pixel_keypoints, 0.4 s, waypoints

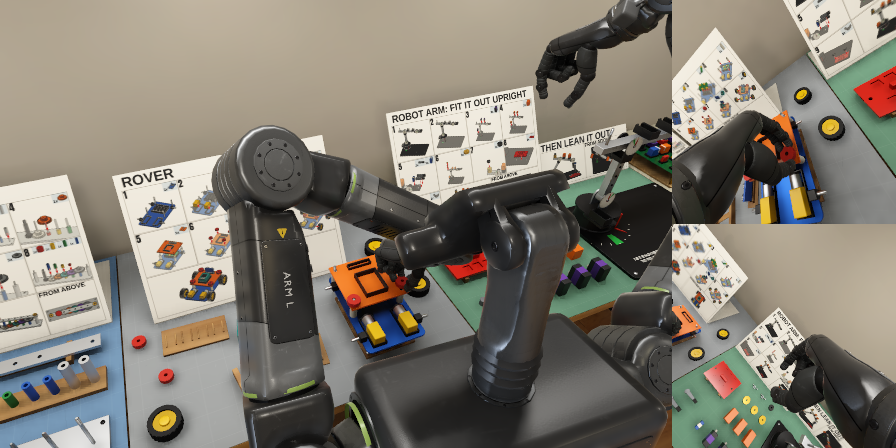R 386 -224 814, -1 77 64, -67 -48 56, 17, tips 15 24 124, 15 69 126, 7 44 74, -10 40 66, -21 40 59. L 127 105 886, -1 77 64, 51 56 -66, 17, tips 15 -30 124, 24 -62 125, 6 -62 125, -10 -43 56, -22 -41 51. Base. Camera 758, 0 -77 -64

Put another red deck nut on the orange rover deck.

R741201500729314498707301502t500500501i500499500m500500500r500500500l500500501 L572512503569588508561577497t501488497i498510497m500503499r500500500l500500500 B500500500
